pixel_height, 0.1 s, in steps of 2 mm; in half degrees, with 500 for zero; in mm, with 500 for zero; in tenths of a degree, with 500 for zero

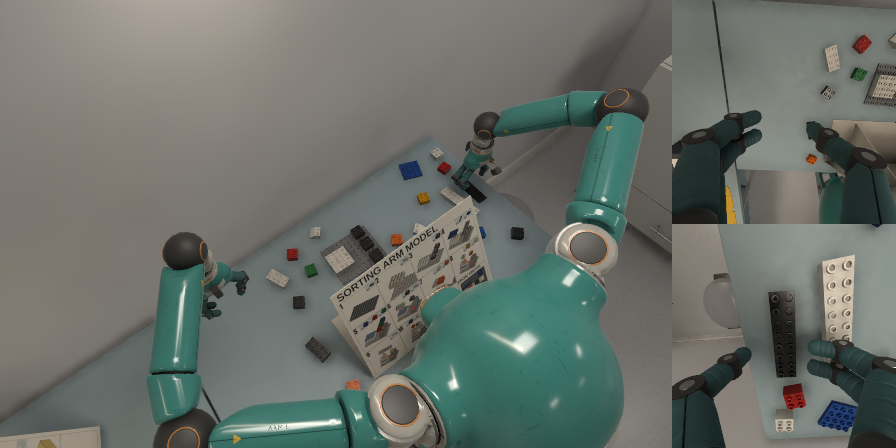R 319 1086 780, 0 100 0, -82 0 -57, 59, tips 0 -45 144, 12 31 132, -12 31 132. L -323 868 333, 0 100 0, 81 0 59, 49, tips 0 34 145, 12 -32 146, -12 -32 146. Base. Camera 1932, -8 86 51, 100 9 0

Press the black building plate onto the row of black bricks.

R470178423500500500490t500511488i500498499m500498499 L226298532500500500501t500500500i500500500m500500500
